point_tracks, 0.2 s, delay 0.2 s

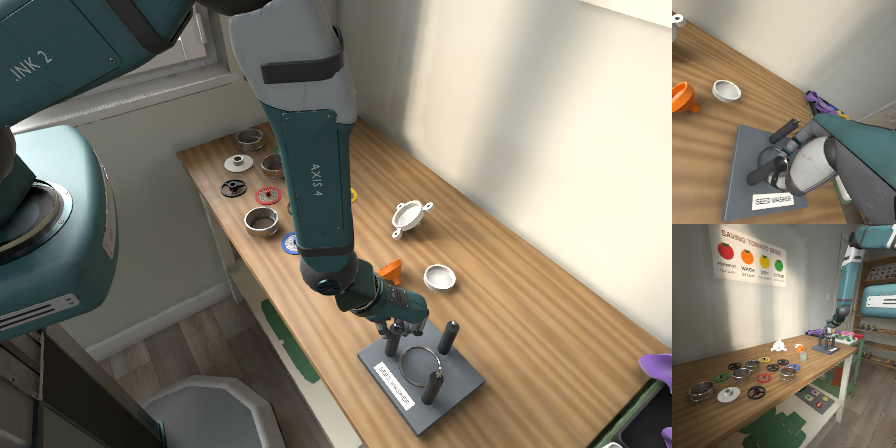R 103 183 673, 0 69 72, 100 -2 2, 8, tips 13 31 124, 16 62 125, 7 45 70. Camera 718, 0 -69 -72
0: (404.7, 290.2, 0.587)
1: (387.3, 330.4, 0.673)
2: (403.5, 330.0, 0.674)
3: (0.013, 0.031, 0.124)
4: (0.016, 0.062, 0.125)
5: (0.007, 0.045, 0.070)

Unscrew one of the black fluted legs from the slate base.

0: (404.7, 290.3, 0.587)
1: (389.6, 330.5, 0.673)
2: (401.3, 330.2, 0.674)
3: (0.013, 0.040, 0.122)
4: (0.018, 0.053, 0.122)
5: (0.007, 0.045, 0.069)
